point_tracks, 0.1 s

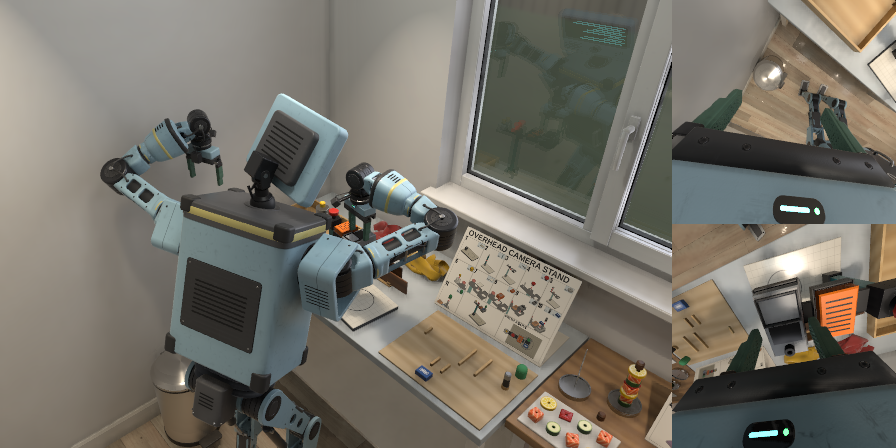R 77 25 1883, 0 84 55, -56 -45 69, 65. L -454 -162 2000, -1 83 56, 88 27 -39, 110. Base. Camera 1370, 0 -83 -55
0: (358.9, 199.5, 1.817)
1: (366.0, 236.8, 1.853)
2: (350.7, 224.8, 1.912)
10: (201.1, 145.6, 1.934)
11: (220.2, 181.1, 1.975)
12: (190.8, 172.4, 2.026)
base: (0.000, 0.000, 0.000)

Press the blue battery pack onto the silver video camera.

0: (362.8, 192.2, 1.786)
1: (369.0, 230.6, 1.821)
2: (354.7, 218.0, 1.882)
10: (201.0, 145.6, 1.933)
11: (220.2, 181.1, 1.975)
12: (190.8, 172.3, 2.025)
